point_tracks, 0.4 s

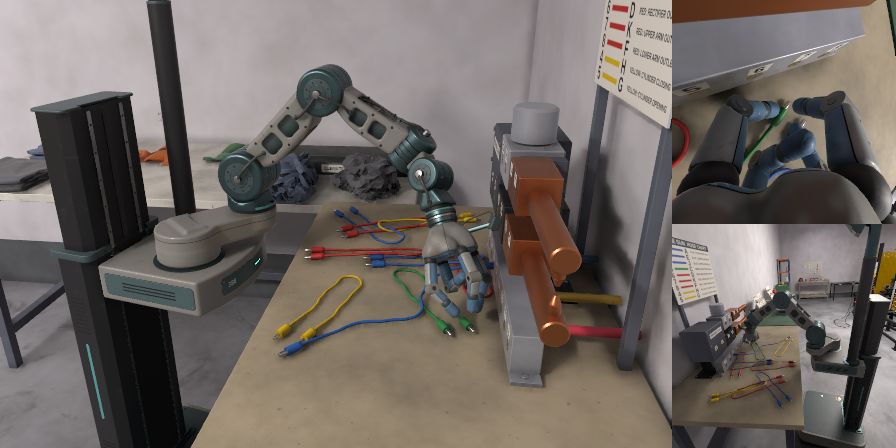R 242 154 1087, 21 95 -23, -95 14 -28, 25, tips 0 -22 158, 29 0 157, 0 22 158, 23 0 98. Base. Camera 601, -2 -93 -38
0: (447.6, 243.6, 1.115)
1: (474.1, 302.8, 1.094)
2: (453.0, 307.0, 1.081)
3: (0.000, -0.022, 0.158)
4: (0.029, 0.000, 0.157)
5: (0.000, 0.022, 0.158)
6: (0.023, 0.000, 0.098)
base: (0.000, 0.000, 0.000)

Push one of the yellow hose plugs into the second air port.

0: (445.8, 245.1, 1.125)
1: (473.5, 303.1, 1.094)
2: (452.0, 307.0, 1.083)
5: (0.000, 0.023, 0.157)
6: (0.023, 0.000, 0.099)
